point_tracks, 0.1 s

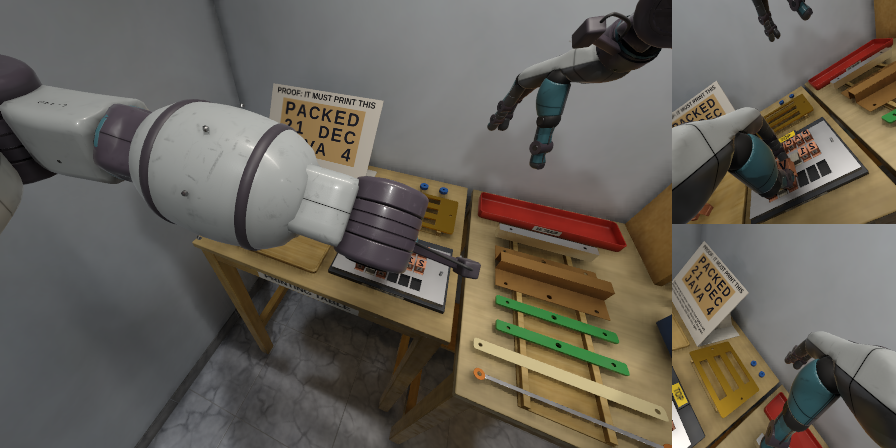R 343 -162 494, 0 70 71, -5 -71 70, 119, tips 21 -14 152, 30 130 154, 6 130 154. L 114 63 505, 4 64 77, -34 73 -59, 4, tips 22 -41 153, 24 -76 154, 9 -55 79. Base. Head -3 46. Camera 495, 0 -70 -72
0: (553.1, 66.4, 0.408)
1: (537.0, 157.5, 0.445)
2: (497.5, 121.7, 0.542)
3: (0.021, -0.014, 0.152)
4: (0.030, 0.130, 0.154)
5: (0.006, 0.130, 0.154)
10: (403.5, 214.1, 0.413)
11: (392.3, 260.3, 0.498)
12: (394.8, 250.3, 0.512)
13: (0.022, -0.041, 0.153)
14: (0.024, -0.076, 0.154)
15: (0.009, -0.055, 0.079)
base: (0.000, 0.000, 0.000)
head: (-0.050, 0.800)

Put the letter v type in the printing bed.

0: (552.8, 66.3, 0.408)
1: (536.7, 157.3, 0.445)
2: (497.2, 121.5, 0.542)
3: (0.021, -0.013, 0.152)
5: (0.006, 0.130, 0.155)
10: (406.6, 219.0, 0.414)
11: (394.9, 262.5, 0.502)
12: (396.7, 254.0, 0.513)
13: (0.024, -0.053, 0.150)
14: (0.026, -0.064, 0.151)
